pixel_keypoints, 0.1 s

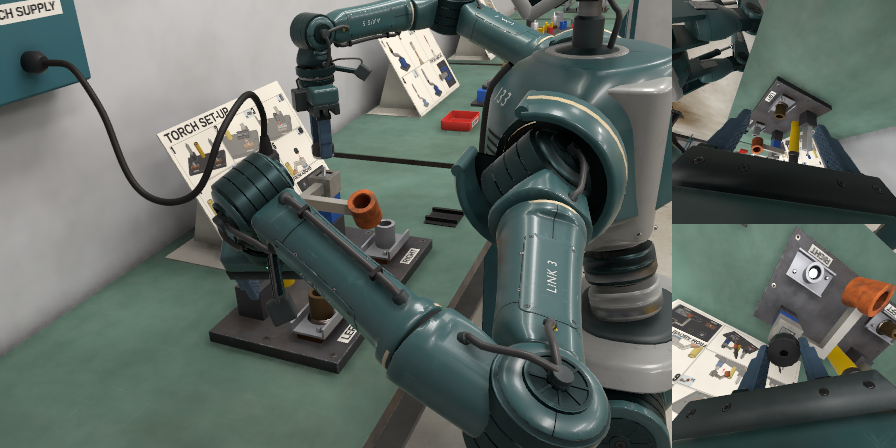R -25 -141 1208, 7 90 42, 30 39 -87, 40. L -50 76 776, 12 49 86, -99 2 13, 89. Base. Camera 1460, -7 -90 -42

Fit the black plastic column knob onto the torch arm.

R480296502481385500490398504 L437523500
